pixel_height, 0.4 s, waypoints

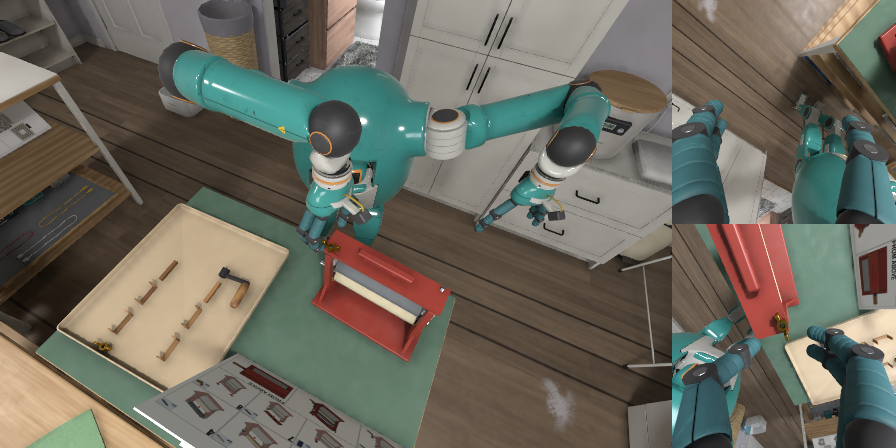R 11 500 344, 0 100 0, -70 0 -71, 51, tips 0 -35 145, 12 33 147, -12 33 147. L 445 600 453, 0 100 0, -98 0 -22, 126, tips 0 75 145, 12 -74 147, -12 -74 147. Base. Camera 782, 4 81 58, 100 -5 0

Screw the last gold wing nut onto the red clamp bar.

R287224287500448500499t500500500i500500500m500501500 L507221182
